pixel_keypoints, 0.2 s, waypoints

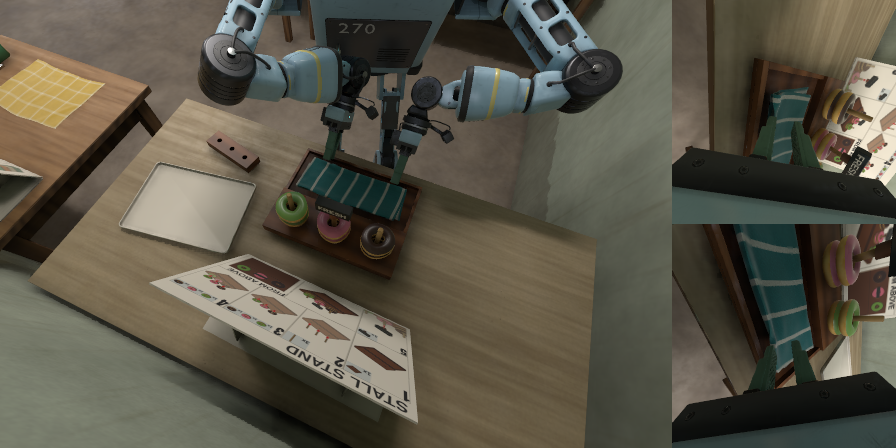R -17 -189 815, -27 89 37, -27 30 -92, 22. L 157 -120 782, -27 89 36, -27 28 -92, 22. Base. Camera 1509, 0 -42 -91

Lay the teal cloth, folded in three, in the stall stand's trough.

R506320493496388494491390494 L578354492559426494561422494 B500500500
